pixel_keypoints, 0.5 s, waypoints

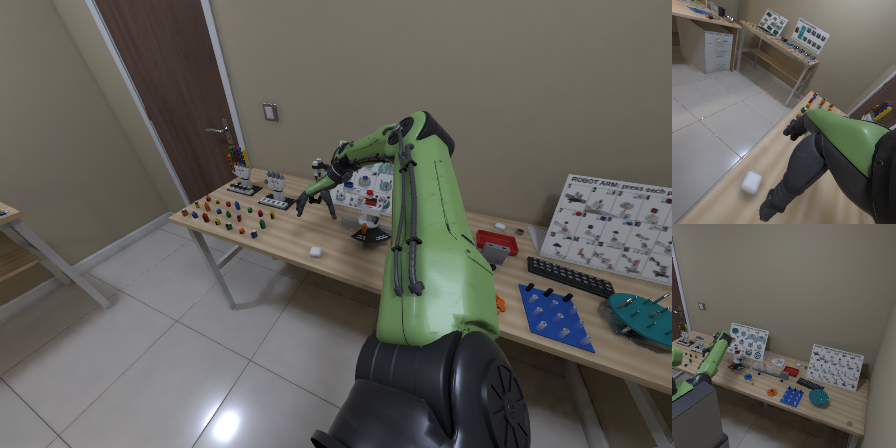R -64 -32 747, -3 87 50, -98 -11 13, 96, tips 15 -12 123, 24 106 124, 6 106 125, -10 40 66. Base. Head -55 38. Camera 609, 0 -79 -62

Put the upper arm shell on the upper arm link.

R481468577497517572465511569t500500500i500500500m500500500r500500500 B500500500 E501500
